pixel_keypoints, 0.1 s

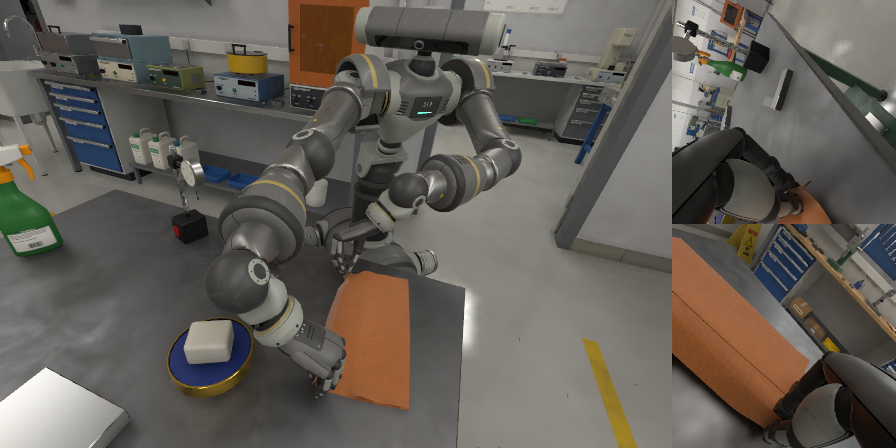R -21 219 462, -3 84 54, 99 11 -11, 0, tips 12 29 106, 16 41 105, 4 39 106, -11 38 102, -23 40 92. L 18 91 658, -16 98 15, 98 17 -7, 0, tips 13 -32 106, 18 -43 106, 2 -41 107, -11 -38 102, -23 -40 92. Camera 453, 6 -84 -53

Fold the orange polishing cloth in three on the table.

R485631498478714499491717498t502523492i500491497m500495498r500500500l500500500 L517479501t501488496i499505498m501505497r500500500l500500500
